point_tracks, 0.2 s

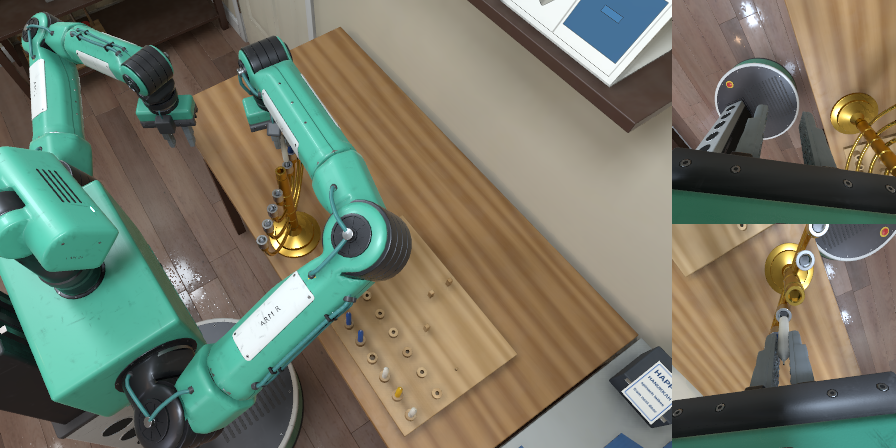R -111 -171 1003, 4 48 88, -96 27 -11, 11. L -346 -188 1098, 3 48 88, 100 -5 -1, 34. Base. Camera 1146, -3 -48 -88
0: (272.5, 98.6, 0.898)
1: (288.4, 137.8, 1.005)
2: (273.9, 141.6, 1.001)
10: (162.6, 102.5, 0.992)
11: (192.7, 139.0, 1.098)
12: (168.9, 140.1, 1.098)
base: (0.000, 0.000, 0.000)

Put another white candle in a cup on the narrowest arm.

0: (273.6, 104.3, 0.911)
1: (286.7, 143.1, 1.017)
2: (277.4, 145.5, 1.015)
10: (162.6, 102.4, 0.993)
11: (192.6, 138.9, 1.098)
12: (168.9, 140.1, 1.098)
